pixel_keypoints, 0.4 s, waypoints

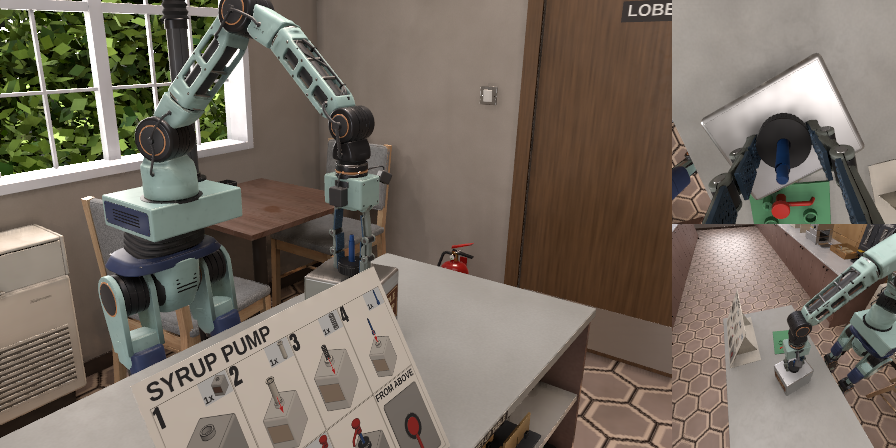R 33 76 1161, 1 95 31, 75 19 -63, 56. Camera 598, -1 -95 -30

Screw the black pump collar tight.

R516470500503547498527559502
